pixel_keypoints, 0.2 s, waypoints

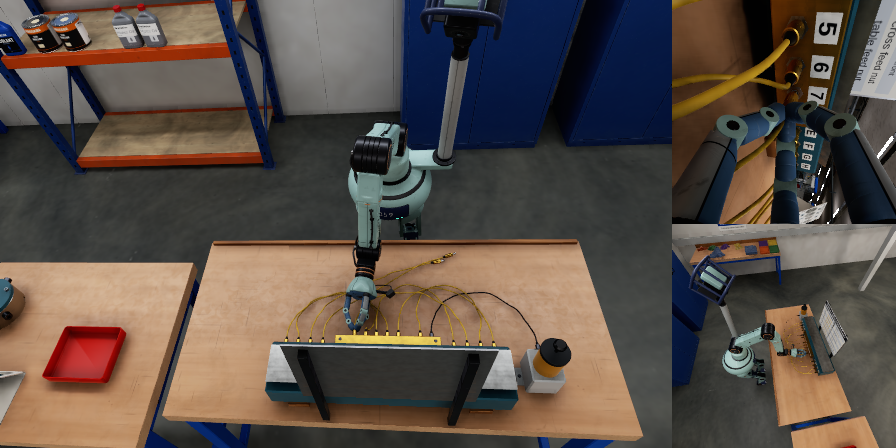R 61 307 1359, -18 90 -39, -60 -42 -68, 0, tips 0 -6 148, 7 4 147, -6 6 148. Base. Camera 1310, -10 -62 -78

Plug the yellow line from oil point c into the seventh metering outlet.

R525598496521655496517653496t500509496i491494495m509492495 B500500500
